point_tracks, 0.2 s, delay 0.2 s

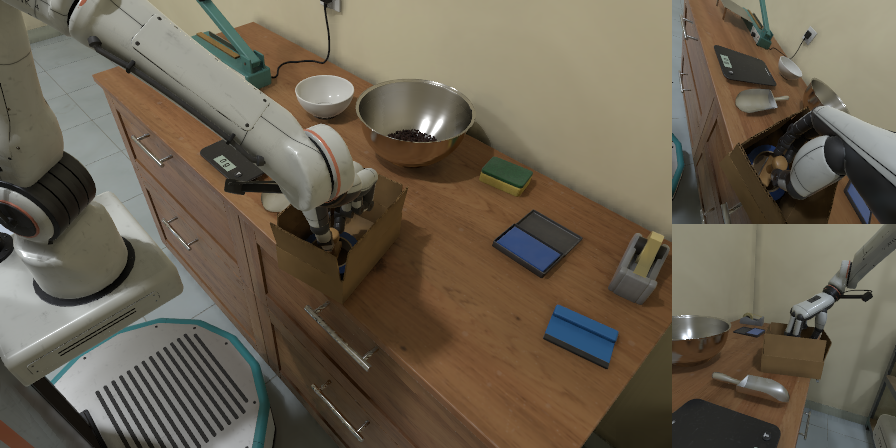R -10 14 832, 6 69 72, 18 -72 67, 20, tips 22 45 176, 34 86 178, 9 87 177, -14 61 79, -31 60 72. Camera 681, 0 -71 -71
0: (323.8, 179.3, 0.746)
1: (326.9, 239.6, 0.819)
2: (331.1, 222.9, 0.846)
3: (0.022, 0.045, 0.176)
4: (0.034, 0.086, 0.178)
5: (0.009, 0.087, 0.177)
6: (-0.014, 0.061, 0.079)
7: (-0.031, 0.060, 0.072)

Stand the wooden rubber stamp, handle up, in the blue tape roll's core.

0: (324.0, 183.4, 0.752)
1: (328.0, 239.8, 0.829)
2: (330.7, 229.2, 0.847)
3: (0.023, 0.060, 0.172)
4: (0.033, 0.079, 0.175)
5: (0.009, 0.080, 0.175)
6: (-0.015, 0.061, 0.079)
7: (-0.030, 0.059, 0.072)
